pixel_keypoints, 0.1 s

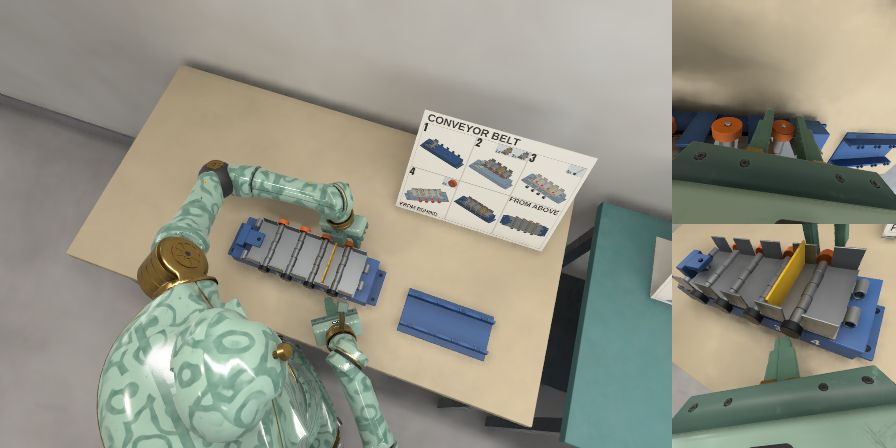R -17 201 1179, -20 -44 88, 97 -24 10, 0. L 40 50 1240, 22 50 84, 91 20 -36, 28. Base. Camera 1219, 0 -38 -93

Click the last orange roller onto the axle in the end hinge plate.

R502662500 L505490500521526502508521499 B500500500
